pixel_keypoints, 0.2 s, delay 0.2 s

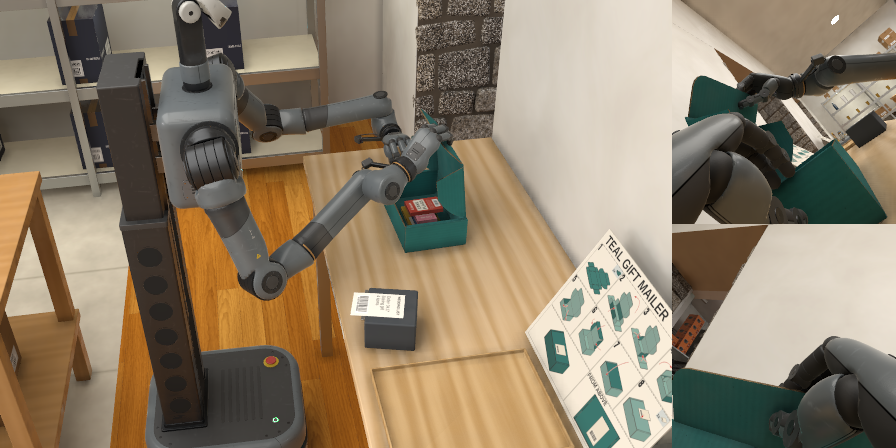R 255 -213 1959, 61 -19 77, 37 -79 -48, 0, tips 18 42 122, 24 57 125, 6 53 124, -13 51 120. L 178 -148 2202, 21 94 -28, -12 31 94, 31, tips 17 -23 124, 26 -71 125, 6 -70 124, -15 -70 121. Base. Camera 2021, -3 -82 -57

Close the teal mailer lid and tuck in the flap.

R573407515601388507602378506t501522489i498478490m500492496r500498499 L554364501561425498565419505t500501500i500501500m500508498r499499500 B500500500
